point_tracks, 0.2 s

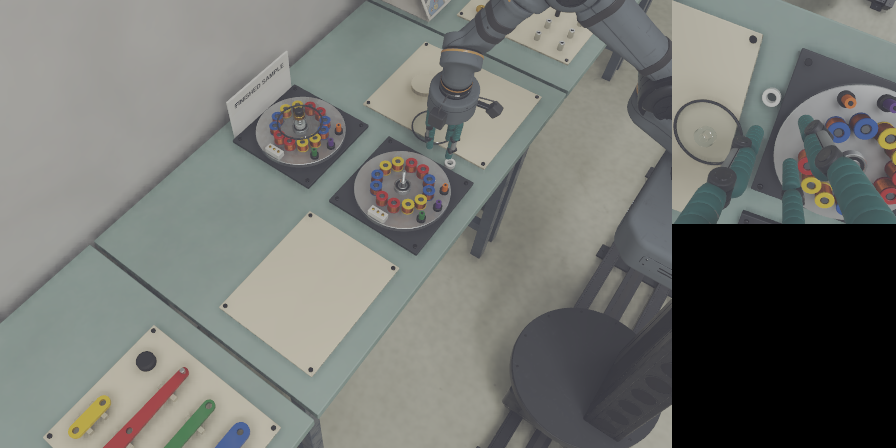R 242 -181 1405, 3 46 89, 42 80 -42, 42. Base. Camera 2035, -2 -55 -84
0: (448.9, 110.5, 1.298)
1: (435.1, 133.1, 1.418)
2: (448.5, 153.5, 1.392)
base: (0.000, 0.000, 0.000)

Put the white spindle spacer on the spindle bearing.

0: (455.6, 113.3, 1.330)
1: (443.7, 135.0, 1.450)
2: (456.7, 154.9, 1.423)
